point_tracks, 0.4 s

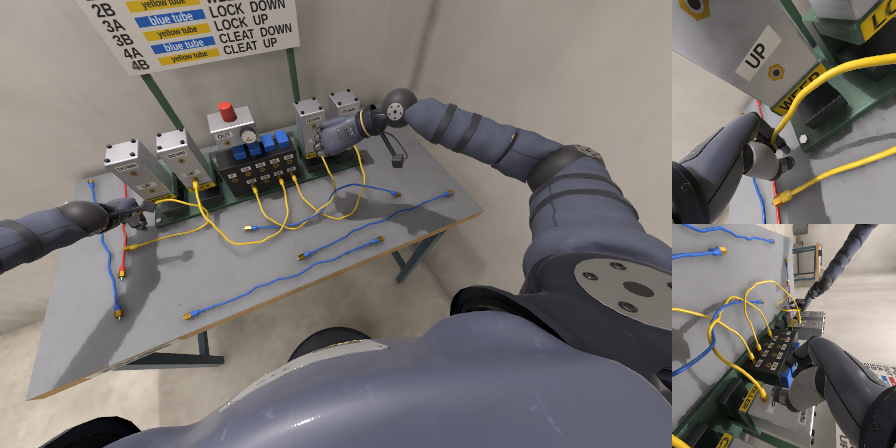R -26 -203 611, -36 -14 92, -86 44 -27, 13, tips 15 27 124, 15 66 125, 6 44 74, -10 40 66, -21 39 59. L -568 2 660, -17 52 84, 41 81 -42, 0, tips 15 -37 125, 16 -57 126, 6 -44 75, -10 -40 66, -21 -39 60. Base. Camera 602, 0 -53 -85
0: (342.6, 139.9, 0.501)
1: (330.5, 146.5, 0.616)
2: (320.1, 150.8, 0.607)
3: (0.015, 0.027, 0.124)
4: (0.015, 0.066, 0.125)
5: (0.006, 0.044, 0.074)
6: (-0.010, 0.040, 0.066)
7: (-0.021, 0.039, 0.059)
10: (115.4, 198.9, 0.559)
11: (142.3, 226.5, 0.656)
12: (142.0, 221.0, 0.664)
13: (0.015, -0.037, 0.125)
14: (0.016, -0.057, 0.126)
15: (0.006, -0.044, 0.075)
16: (-0.010, -0.040, 0.066)
17: (-0.021, -0.039, 0.060)
base: (0.000, 0.000, 0.000)

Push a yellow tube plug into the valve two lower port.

0: (342.5, 139.9, 0.501)
1: (330.6, 146.5, 0.616)
2: (320.1, 150.8, 0.607)
5: (0.006, 0.044, 0.075)
10: (110.0, 208.0, 0.536)
11: (138.7, 235.2, 0.633)
12: (138.4, 229.4, 0.641)
13: (0.014, -0.037, 0.124)
14: (0.015, -0.055, 0.125)
15: (0.006, -0.044, 0.076)
17: (-0.020, -0.039, 0.060)
